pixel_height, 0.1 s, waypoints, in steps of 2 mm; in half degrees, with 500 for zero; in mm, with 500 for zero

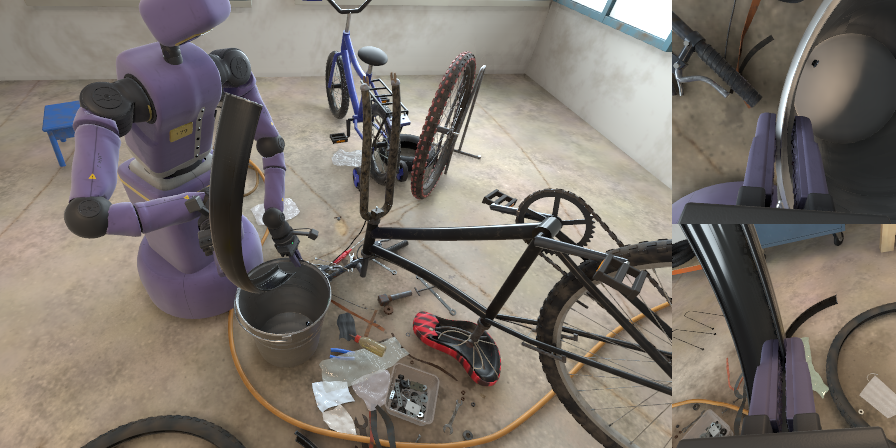R -195 560 467, 33 18 -93, -94 15 -31, 3. L -90 908 795, 38 91 -13, -30 -1 -95, 11. Camera 1158, 2 68 73, 100 -3 0

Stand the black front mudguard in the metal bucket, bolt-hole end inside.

R223268299500499500498 L298257126501499500490
